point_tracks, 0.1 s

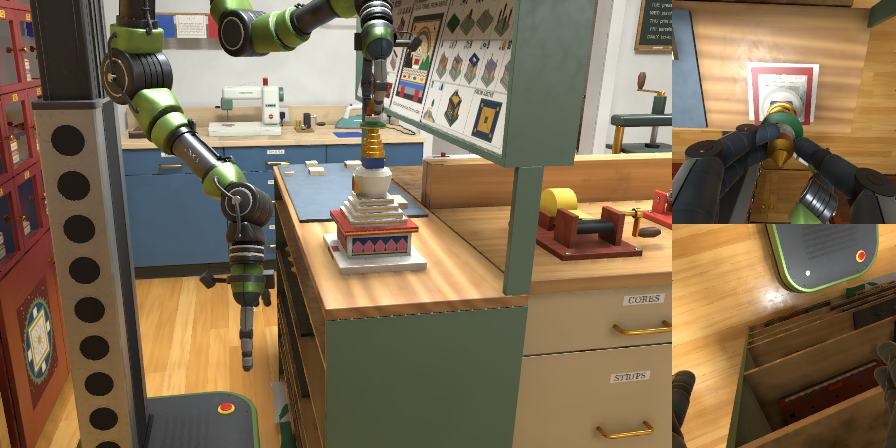R -148 198 1069, 4 87 49, 2 -49 87, 126, tips 0 -88 137, 12 87 138, -12 87 138. L 75 -223 1105, 0 96 29, 11 29 -95, 17, tips 0 18 142, 12 -12 144, -12 -20 146. Base. Camera 1277, 1 -95 -30
0: (246.8, 277.3, 1.010)
1: (248.1, 359.2, 1.005)
2: (259.6, 306.9, 1.132)
3: (0.000, -0.088, 0.137)
4: (0.012, 0.087, 0.138)
5: (-0.012, 0.087, 0.138)
10: (376.2, 38.8, 1.070)
11: (376.5, 106.3, 1.088)
12: (373.0, 104.4, 1.123)
13: (0.000, 0.018, 0.142)
14: (0.012, -0.012, 0.144)
15: (-0.012, -0.020, 0.146)
base: (0.000, 0.000, 0.000)

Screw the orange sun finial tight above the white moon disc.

0: (246.8, 277.2, 1.010)
1: (248.0, 359.1, 1.005)
2: (259.5, 306.8, 1.132)
10: (374.8, 39.0, 1.070)
11: (375.1, 106.6, 1.087)
12: (371.6, 104.5, 1.125)
13: (0.000, 0.020, 0.145)
14: (0.012, -0.014, 0.146)
15: (-0.012, -0.022, 0.146)
